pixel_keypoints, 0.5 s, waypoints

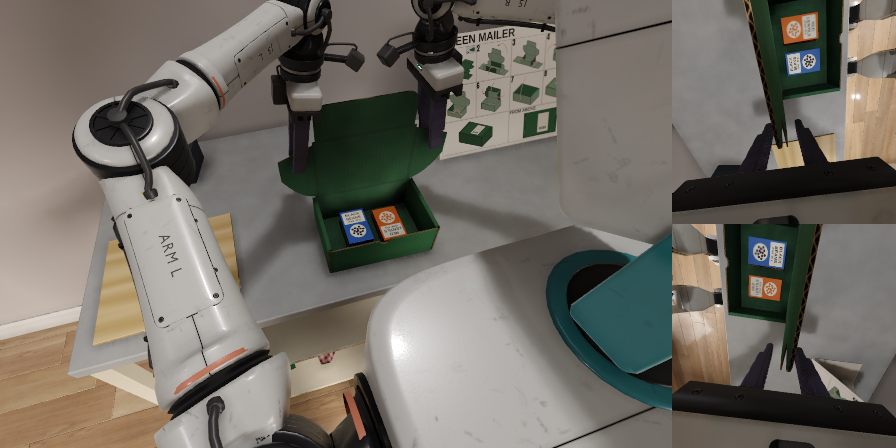R 193 -184 683, 18 59 78, -24 -75 62, 41. L -76 -128 648, -12 65 75, 23 75 -62, 41. Base. Camera 624, -3 -62 -78

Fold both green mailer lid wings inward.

R595284500597376503586354497 L463316500463414503458389497
